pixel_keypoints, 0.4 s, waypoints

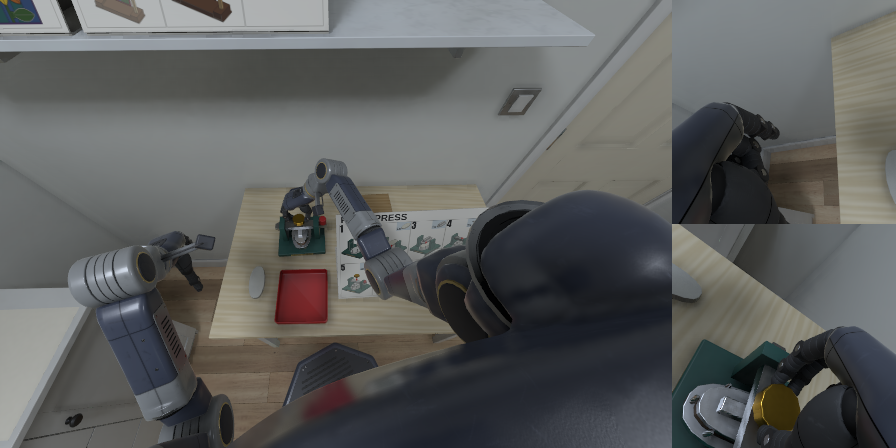R -126 -18 805, 1 54 84, -100 -4 3, 33, tips 16 22 124, 24 70 125, 5 70 125, -10 41 57, -21 40 52. L -326 91 546, 0 55 84, 46 74 -49, 72, tips 15 12 123, 16 -106 124, 6 -43 74, -10 -40 66, -21 -39 60. Base. Head -27 57. Camera 788, 0 -55 -84

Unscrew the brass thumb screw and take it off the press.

R457456501467486509457493492t499530490i499485496m501487495r499501499l500501499 L326519501t500500500i500500500m500500500r500500500l500500500 B500500500
